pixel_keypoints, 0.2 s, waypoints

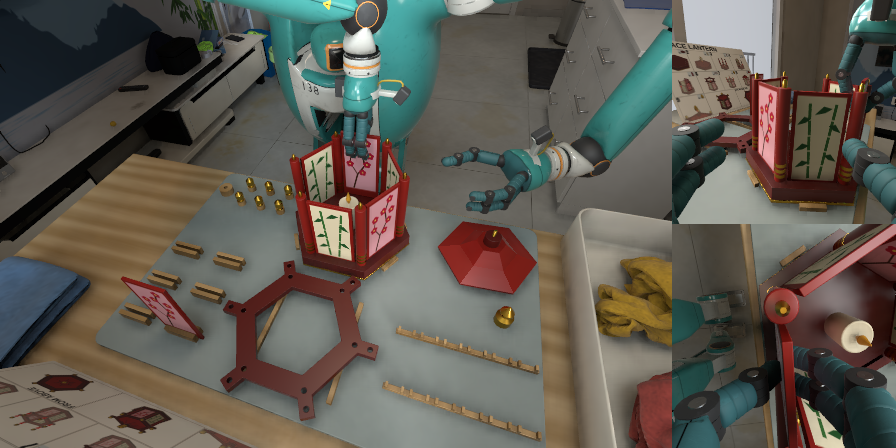R 48 -143 663, 4 72 69, -34 66 -67, 0, tips 0 -8 145, 12 7 147, -12 8 146. L 220 -77 596, -98 18 -8, -19 -72 67, 89, tips 0 54 145, 12 -53 146, -12 -53 147. Base. Camera 1340, -7 -67 -74

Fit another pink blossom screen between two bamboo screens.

R525299504t500524486i500479489m500480490 L689415500611404503640466497t500500500i500499500m500499500 B500500500
